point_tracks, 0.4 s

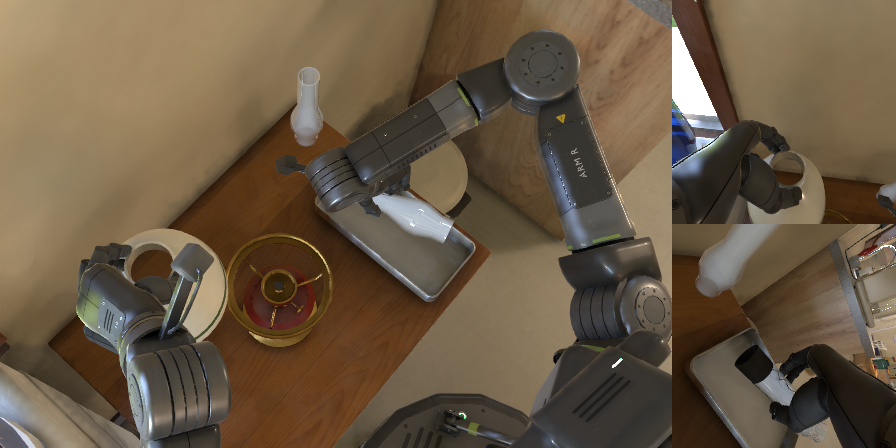R 75 -41 1220, 22 55 81, 43 -80 43, 29, tips 15 25 124, 24 69 126, 6 70 125, -10 43 56, -22 42 50. L -202 47 795, 12 -23 97, 96 29 -5, 48, tips 15 -14 124, 23 -77 125, 6 -77 125, -10 -43 56, -22 -42 51. Camera 1933, 6 -37 -93
0: (367.3, 153.0, 1.123)
1: (374.3, 210.2, 1.210)
2: (386.4, 186.8, 1.231)
3: (0.015, 0.025, 0.124)
4: (0.024, 0.069, 0.126)
5: (0.006, 0.070, 0.125)
6: (-0.010, 0.043, 0.056)
7: (-0.022, 0.042, 0.050)
10: (99.9, 304.1, 0.679)
11: (177.3, 275.4, 0.793)
12: (117.4, 257.1, 0.797)
13: (0.015, -0.014, 0.124)
14: (0.023, -0.077, 0.125)
15: (0.006, -0.077, 0.125)
16: (-0.010, -0.043, 0.056)
17: (-0.022, -0.042, 0.051)

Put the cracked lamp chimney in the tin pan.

0: (366.1, 160.7, 1.154)
1: (376.0, 212.1, 1.244)
2: (384.8, 195.8, 1.258)
3: (0.016, 0.041, 0.120)
4: (0.022, 0.061, 0.123)
5: (0.006, 0.062, 0.122)
10: (100.1, 303.9, 0.677)
11: (171.2, 273.3, 0.792)
12: (124.4, 258.9, 0.795)
13: (0.016, -0.032, 0.121)
14: (0.023, -0.069, 0.124)
15: (0.006, -0.068, 0.123)
16: (-0.011, -0.042, 0.056)
